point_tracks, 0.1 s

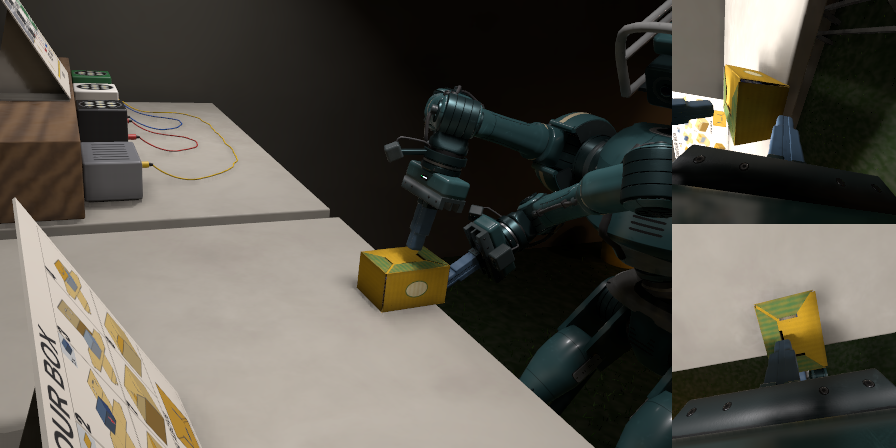R 129 29 995, -28 92 26, -41 -36 84, 0. L 193 97 1070, -82 55 -15, 41 75 52, 0. Base. Camera 474, 9 -93 -36
0: (438.6, 170.6, 0.963)
1: (417.8, 243.2, 0.986)
2: (411.4, 238.4, 1.003)
10: (499.6, 240.4, 1.088)
11: (447.6, 282.8, 1.075)
12: (443.9, 274.7, 1.065)
base: (0.000, 0.000, 0.000)

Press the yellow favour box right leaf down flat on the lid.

0: (440.2, 170.9, 0.970)
1: (419.6, 243.0, 0.993)
2: (413.2, 238.3, 1.010)
10: (499.5, 240.5, 1.088)
11: (447.5, 282.8, 1.075)
12: (443.8, 274.7, 1.065)
